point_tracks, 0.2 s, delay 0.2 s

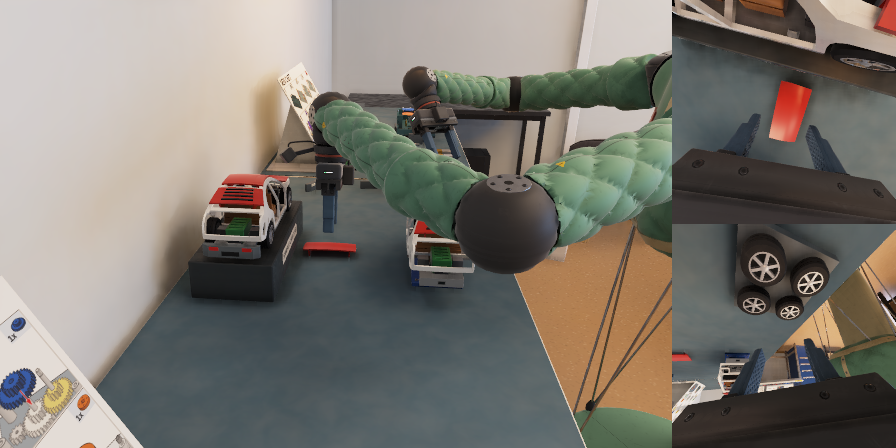R 272 -171 1412, 27 92 -28, 89 -13 44, 55. L -11 -4 1126, -2 97 23, 8 -23 97, 64. Camera 1336, 1 -93 -38
0: (429.2, 112.3, 1.445)
1: (432.3, 155.3, 1.396)
2: (456.5, 153.1, 1.429)
10: (330.2, 160.5, 1.098)
11: (331.0, 216.5, 1.166)
12: (327.2, 226.0, 1.085)

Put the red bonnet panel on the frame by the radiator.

0: (430.3, 122.6, 1.478)
1: (433.5, 164.2, 1.424)
2: (459.1, 160.9, 1.454)
10: (330.4, 169.1, 1.109)
11: (331.2, 224.0, 1.178)
12: (327.5, 234.0, 1.096)
